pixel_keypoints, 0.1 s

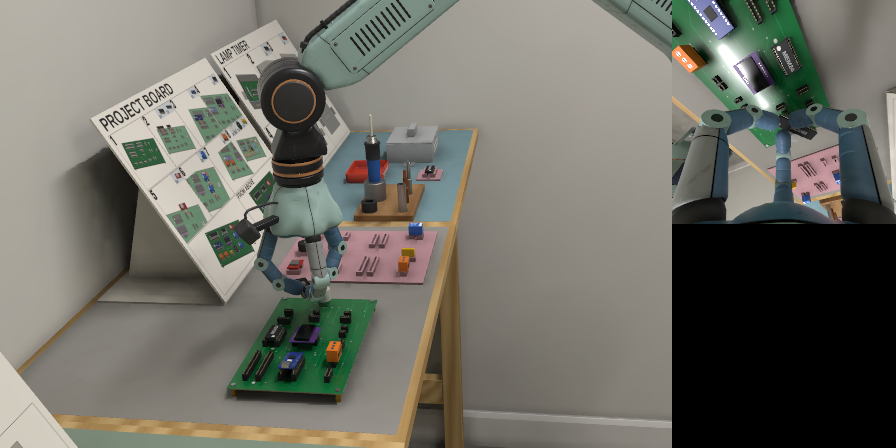R -32 86 1054, 7 92 37, -32 -33 89, 14, tips 0 -14 131, 14 7 133, -14 7 133. Camera 1354, -8 -93 -36

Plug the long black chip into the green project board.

R443492455453637462452625452t500501499i495498497m505498497
